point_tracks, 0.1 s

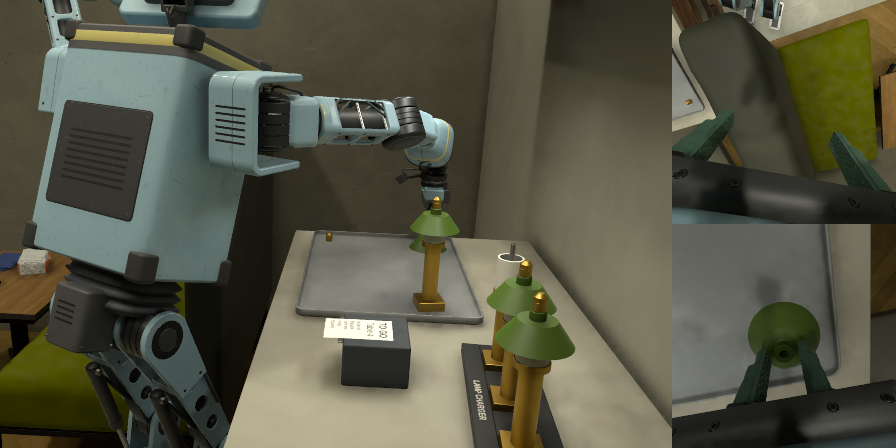R 247 15 1799, -4 96 28, 4 -28 96, 32. L -382 -352 1766, -4 96 28, -84 -18 51, 110. Base. Camera 1382, 4 -96 -28
0: (432.0, 184.5, 1.766)
1: (429.3, 231.5, 1.774)
2: (427.6, 225.9, 1.824)
10: (187.1, 39.6, 1.733)
11: (170.2, 85.4, 1.799)
12: (206.8, 89.4, 1.733)
base: (0.000, 0.000, 0.000)

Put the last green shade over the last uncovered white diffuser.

0: (432.0, 185.5, 1.766)
1: (429.3, 232.6, 1.775)
2: (427.6, 227.0, 1.825)
10: (187.1, 39.7, 1.733)
11: (170.2, 85.5, 1.799)
12: (206.9, 89.5, 1.733)
